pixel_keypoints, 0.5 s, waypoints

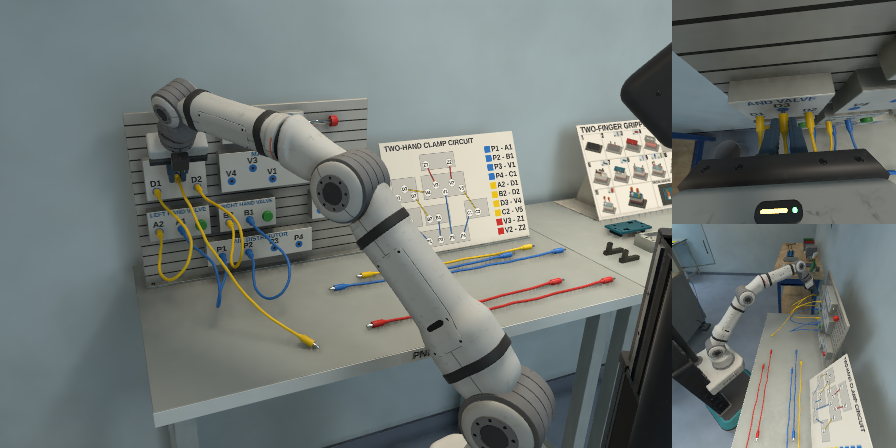R -335 -103 1158, -24 50 83, 93 -14 35, 12. Base. Camera 606, 0 -93 -37

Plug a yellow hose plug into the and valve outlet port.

R342372506337425507346424504 B499500500
